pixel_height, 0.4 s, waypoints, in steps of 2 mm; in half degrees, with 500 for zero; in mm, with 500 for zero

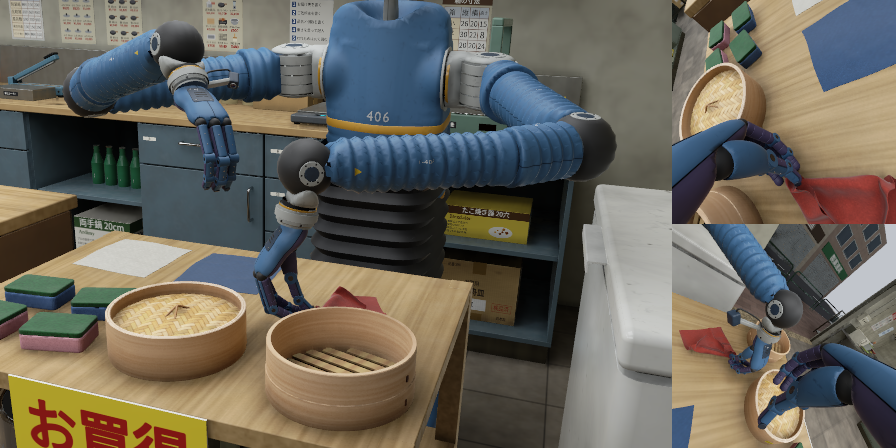R -188 261 1063, 4 100 -8, 52 -9 -85, 40, tips 14 14 144, 23 69 142, 6 69 142, -10 69 137. L -36 451 994, 43 90 9, 88 -44 18, 0, tips 15 -36 144, 23 -50 142, 6 -50 142, -11 -48 138. Camera 1229, 1 30 96, 100 -3 0

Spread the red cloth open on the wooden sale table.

R214179484t500500500i500500500m500500500r500500500 L304307389500500500508t500507500i500496500m500496500r500493500
